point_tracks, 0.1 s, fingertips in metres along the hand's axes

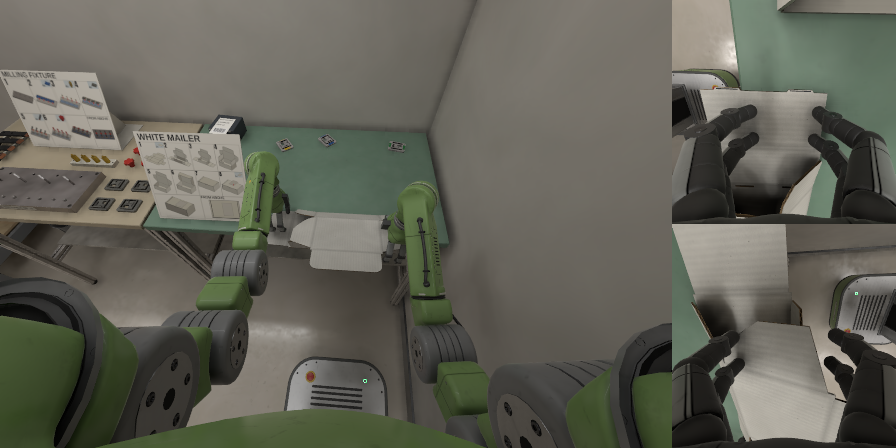R 173 58 780, -5 44 90, -8 89 -44, 99, tips 18 -58 147, 18 57 146, -18 57 147, -18 -58 146. L -199 -16 888, 2 57 82, 6 -82 56, 61, tips 18 39 146, 18 -38 146, -18 -38 147, -18 38 146. Base. Head 4 56. Camera 1604, 0 -56 -83
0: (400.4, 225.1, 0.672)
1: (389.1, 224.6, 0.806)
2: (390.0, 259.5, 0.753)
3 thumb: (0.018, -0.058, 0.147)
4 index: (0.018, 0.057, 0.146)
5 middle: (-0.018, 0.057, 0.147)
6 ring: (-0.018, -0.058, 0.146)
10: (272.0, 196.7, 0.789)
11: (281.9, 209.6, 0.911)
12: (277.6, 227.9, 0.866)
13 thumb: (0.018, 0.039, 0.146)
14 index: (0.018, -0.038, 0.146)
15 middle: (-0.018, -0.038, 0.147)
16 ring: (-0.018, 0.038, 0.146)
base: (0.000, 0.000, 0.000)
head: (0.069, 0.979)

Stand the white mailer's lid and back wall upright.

0: (405.9, 219.3, 0.656)
1: (391.0, 217.6, 0.790)
2: (391.1, 253.5, 0.742)
4 index: (0.018, 0.058, 0.146)
6 ring: (-0.018, -0.056, 0.147)
10: (272.5, 200.3, 0.800)
11: (282.4, 214.0, 0.918)
12: (279.0, 228.8, 0.881)
13 thumb: (0.018, 0.038, 0.146)
14 index: (0.018, -0.029, 0.148)
16 ring: (-0.018, 0.039, 0.147)
head: (0.068, 0.978)
